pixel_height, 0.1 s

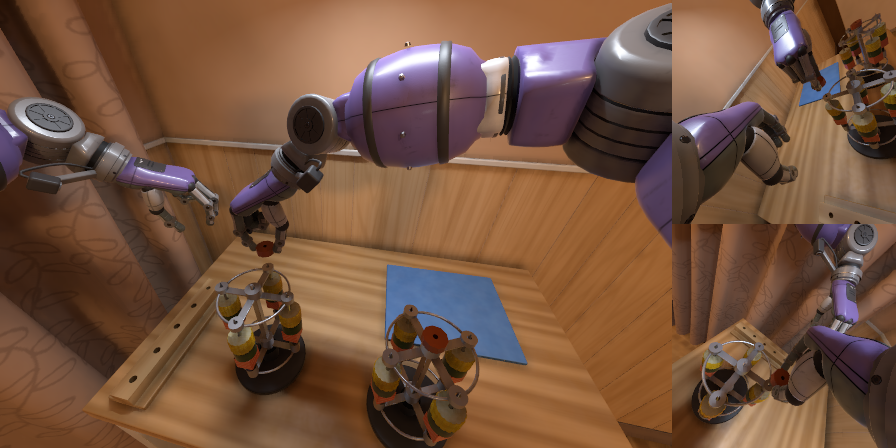R -123 270 325, 0 100 1, -99 0 11, 15, tips 15 26 124, 15 67 125, 7 45 63, -10 42 56. L -276 268 395, 10 99 13, -92 14 -36, 39, tips 15 -20 124, 24 -74 125, 7 -74 125, -10 -40 66. Base. Camera 530, 0 57 82, 100 0 0

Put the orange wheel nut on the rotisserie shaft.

R256255260499493500485t501512497i502489497m500500500r500500500 L193221262500500500501t500500500i500501500m500500500r500500500 B500500500
